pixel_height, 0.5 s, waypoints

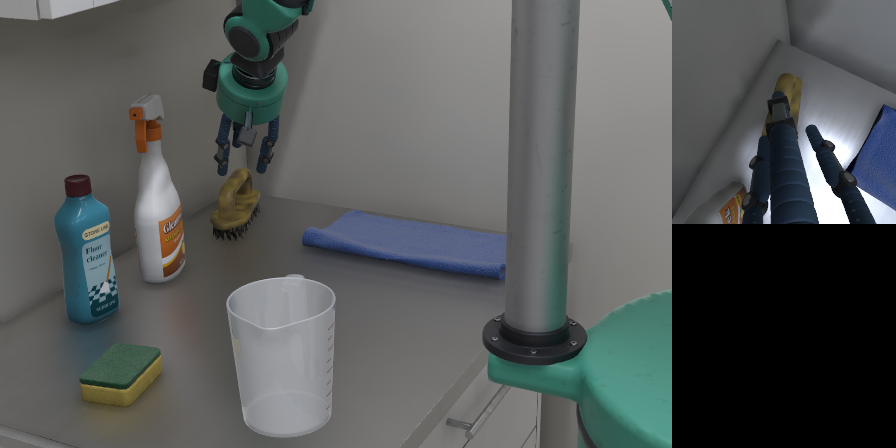R -169 544 1691, -19 82 55, 75 -24 62, 56. Camera 668, -1 36 93, 100 3 0

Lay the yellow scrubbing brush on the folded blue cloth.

R237156125501499501503
